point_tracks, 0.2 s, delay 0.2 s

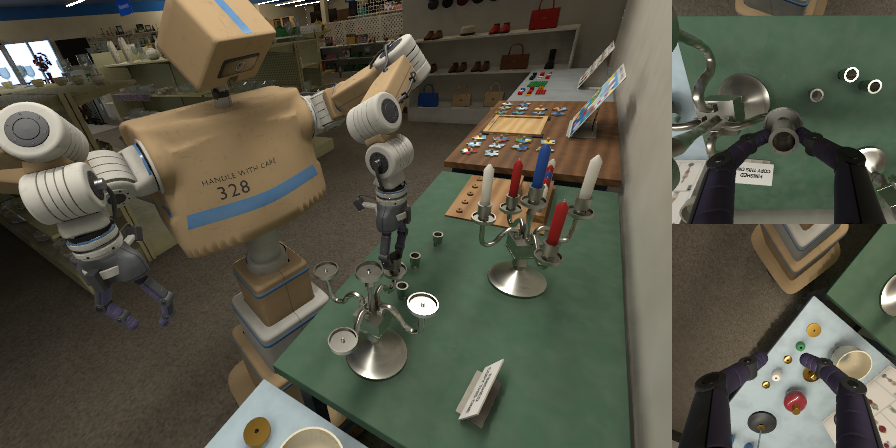R -310 159 532, 13 84 53, 99 -11 -6, 36, tips 0 -27 146, 0 26 146. L 127 76 705, 13 84 52, 53 -51 68, 24, tips 0 20 146, 0 -21 146. Base. Camera 637, -12 -84 -53
0: (110.1, 263.0, 0.469)
1: (129.7, 321.4, 0.534)
2: (162.5, 318.1, 0.530)
3: (0.000, -0.027, 0.146)
4: (0.000, 0.026, 0.146)
10: (391.3, 210.6, 0.642)
11: (397.6, 252.3, 0.720)
12: (389.4, 264.1, 0.690)
13: (0.000, 0.020, 0.146)
14: (0.000, -0.021, 0.146)
base: (0.000, 0.000, 0.000)

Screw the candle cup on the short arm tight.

0: (110.1, 263.1, 0.469)
1: (129.7, 321.5, 0.534)
2: (162.6, 318.2, 0.530)
4: (0.000, 0.027, 0.146)
10: (391.0, 211.0, 0.643)
11: (398.7, 255.9, 0.711)
12: (387.8, 261.1, 0.701)
13: (0.000, 0.011, 0.142)
14: (0.000, -0.006, 0.141)
